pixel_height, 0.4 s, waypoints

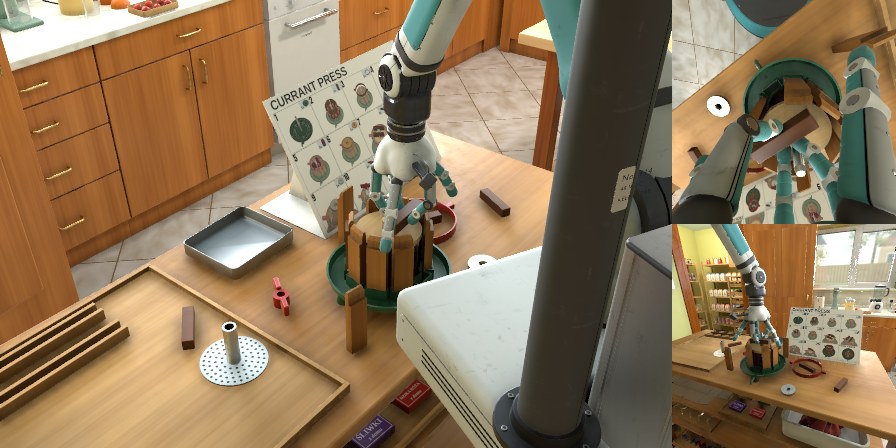R 95 671 1020, 0 100 0, -78 0 62, 19, tips 0 -16 146, 101 -33 139, 9 14 147, -10 15 146, -100 -33 139. Base. Camera 847, -2 56 83, 100 3 0

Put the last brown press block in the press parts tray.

R398180246500499500485t500512493i493502504m497489495r502493497l510503505 B501500500
